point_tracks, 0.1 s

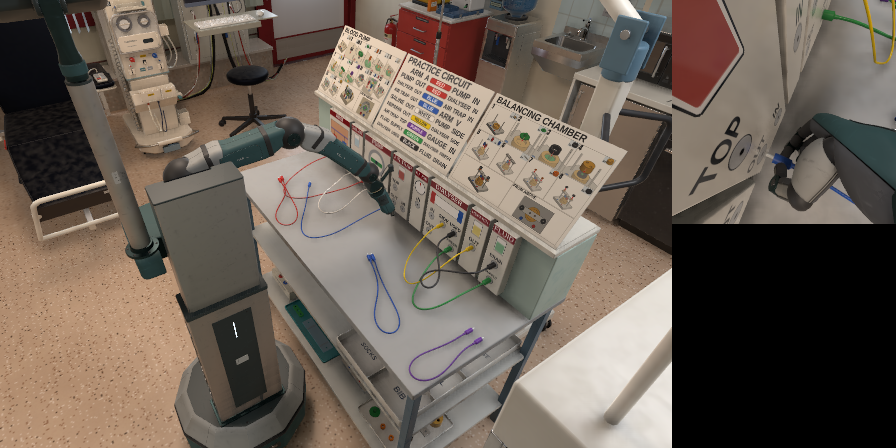R 206 -71 1763, 14 9 99, 42 90 -14, 2, tips 18 33 107, 19 55 108, 6 45 63. Base. Camera 1978, 0 -77 -64
0: (385.9, 201.3, 1.644)
1: (385.3, 202.9, 1.764)
2: (387.7, 207.7, 1.761)
3: (0.018, 0.033, 0.107)
4: (0.019, 0.055, 0.108)
5: (0.006, 0.045, 0.063)
base: (0.000, 0.000, 0.000)

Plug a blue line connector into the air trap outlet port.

0: (387.1, 201.2, 1.646)
1: (386.6, 203.0, 1.766)
2: (388.7, 207.4, 1.763)
3: (0.019, 0.041, 0.103)
4: (0.021, 0.045, 0.101)
5: (0.006, 0.045, 0.062)
